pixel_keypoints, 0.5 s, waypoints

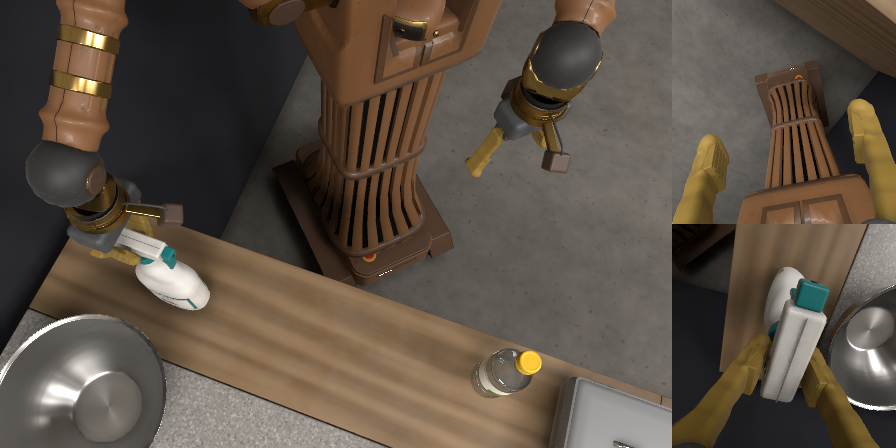R -277 26 747, -1 38 93, -34 87 -36, 23. L 251 -106 794, -1 38 93, -91 39 -17, 100. Camera 970, 1 -38 -93

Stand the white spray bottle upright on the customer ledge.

R269479516305520508299539519 L699318500634412500704367500
